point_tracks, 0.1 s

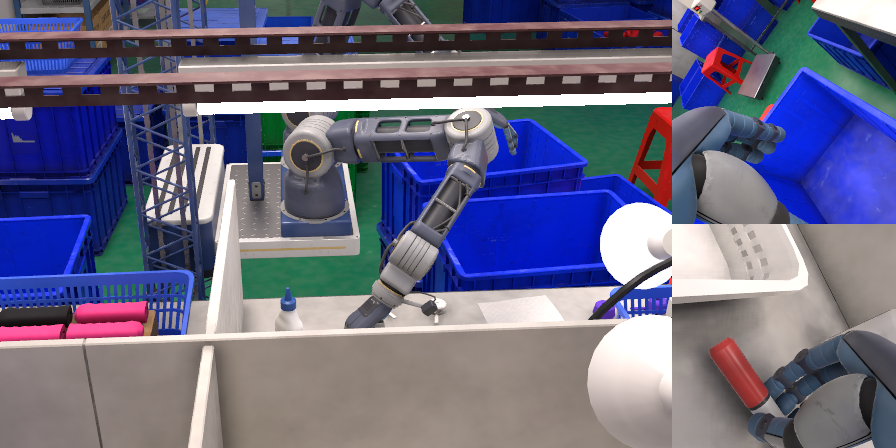R 56 252 1583, 0 88 47, -90 21 -38, 11, tips 13 27 104, 18 51 105, 3 50 105, -11 46 102. L 362 -171 1917, 0 89 46, -100 3 -5, 81, tips 13 10 103, 18 -89 104, 3 -89 105, -11 -90 102. Camera 980, -1 -89 -46
0: (365.0, 301.8, 1.527)
1: (371.4, 352.0, 1.589)
2: (356.9, 356.4, 1.577)
3: (0.013, 0.027, 0.104)
4: (0.018, 0.051, 0.105)
5: (0.003, 0.050, 0.105)
6: (-0.011, 0.046, 0.102)
10: (495.2, 100.3, 1.861)
11: (469.3, 150.1, 1.915)
12: (512.1, 149.1, 1.919)
13: (0.013, 0.010, 0.103)
14: (0.018, -0.089, 0.104)
15: (0.003, -0.089, 0.105)
16: (-0.011, -0.090, 0.102)

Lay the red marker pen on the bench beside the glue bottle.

0: (367.1, 306.1, 1.528)
1: (371.6, 356.9, 1.588)
2: (360.7, 360.3, 1.579)
3: (0.013, 0.030, 0.103)
4: (0.018, 0.049, 0.104)
5: (0.003, 0.049, 0.104)
10: (495.2, 100.4, 1.861)
11: (469.3, 150.2, 1.915)
12: (512.1, 149.1, 1.919)
